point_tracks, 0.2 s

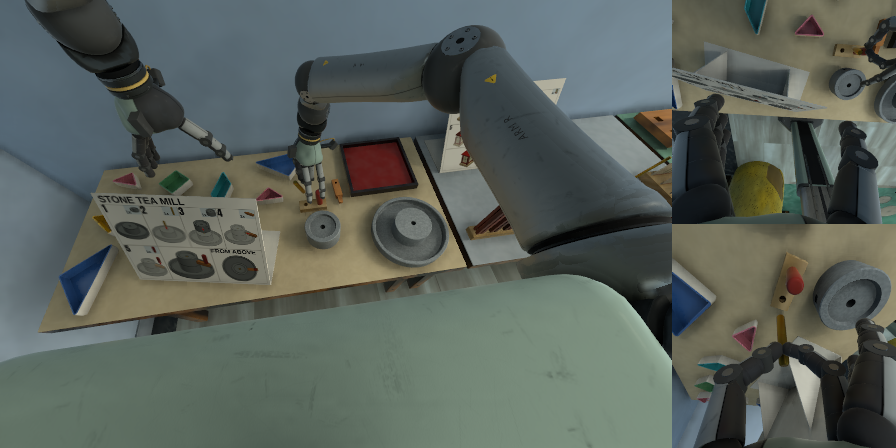R -106 -142 736, -23 58 78, 55 74 -39, 0, tips 0 -10 143, 23 84 142, 0 5 143, -23 84 142. L -303 -134 478, 0 48 88, 99 -12 7, 126, tips 0 76 145, 23 -74 147, 0 -74 147, -23 -74 147. Base. Camera 1548, 0 -48 -88
0: (306.6, 146.1, 0.643)
1: (299.9, 175.8, 0.740)
2: (303.0, 180.1, 0.733)
3: (0.000, -0.010, 0.143)
4: (0.023, 0.084, 0.142)
5: (0.000, 0.005, 0.143)
6: (-0.023, 0.084, 0.142)
10: (145.3, 103.1, 0.373)
11: (223.6, 153.8, 0.483)
12: (149.9, 161.3, 0.473)
13: (0.000, 0.076, 0.145)
14: (0.023, -0.074, 0.147)
15: (0.000, -0.074, 0.147)
16: (-0.023, -0.074, 0.147)
base: (0.000, 0.000, 0.000)

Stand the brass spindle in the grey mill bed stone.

0: (306.6, 145.1, 0.640)
1: (300.0, 175.2, 0.738)
2: (303.1, 179.4, 0.730)
3: (0.000, -0.003, 0.140)
4: (0.023, 0.081, 0.144)
5: (0.000, -0.005, 0.138)
6: (-0.023, 0.081, 0.144)
10: (145.5, 103.0, 0.373)
11: (223.7, 153.7, 0.483)
12: (149.9, 161.2, 0.473)
